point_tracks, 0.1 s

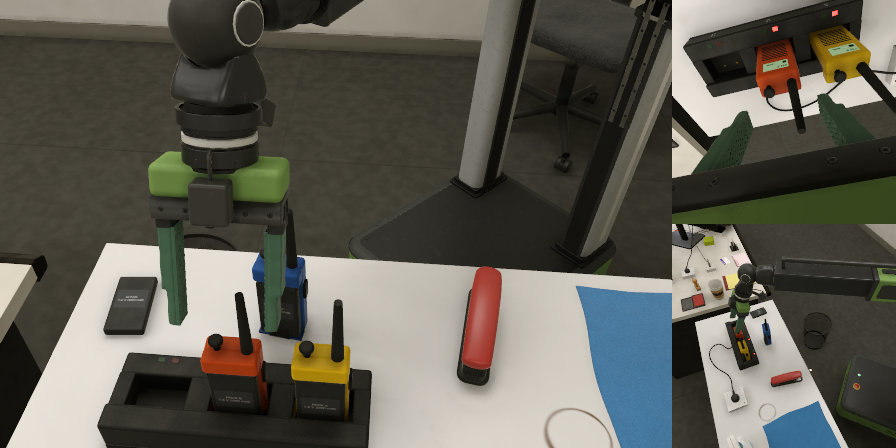R -102 80 593, -3 93 36, 100 6 -6, 77. Camera 1453, 1 -73 -68
0: (220.4, 186.2, 0.550)
1: (172.7, 306.7, 0.596)
2: (276.2, 313.9, 0.590)

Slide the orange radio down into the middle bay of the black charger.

0: (216.5, 159.8, 0.531)
1: (167.5, 286.4, 0.577)
2: (274.4, 293.7, 0.571)
